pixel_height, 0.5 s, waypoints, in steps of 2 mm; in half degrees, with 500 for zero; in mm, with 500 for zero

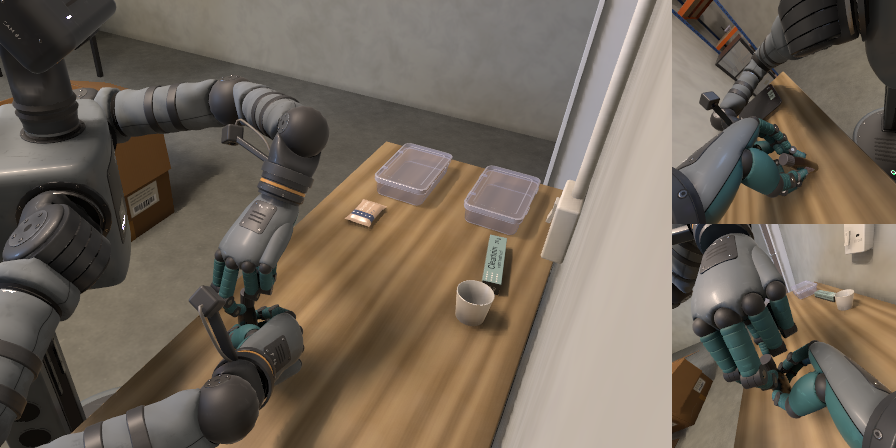R -93 544 525, -46 55 70, 83 0 55, 15, tips 15 30 124, 24 60 125, 6 61 125, -10 43 56, -22 42 51. L -95 488 529, 0 100 0, 53 0 85, 33, tips 15 -23 125, 23 -71 125, 7 -71 125, -10 -40 66, -22 -39 59. Camera 1346, 3 58 82, 100 -4 0

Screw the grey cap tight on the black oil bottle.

R249324401500500500485t501518494i498492497m500492497r500500500l501500500 L246291429500400500499t500500500i500500500m500500500r500500500l500500500
